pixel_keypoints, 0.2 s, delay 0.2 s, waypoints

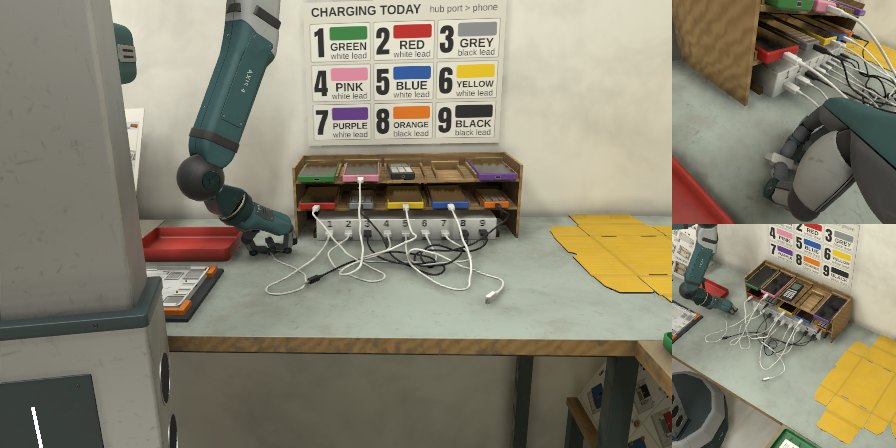R -124 61 1073, -6 75 66, 98 -8 18, 1, tips 18 34 105, 19 57 107, 7 43 71. Base. Camera 1178, -3 -96 -29

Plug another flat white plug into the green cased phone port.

R436481493435545504444543502t500504498i501495499m500500498 B500500500
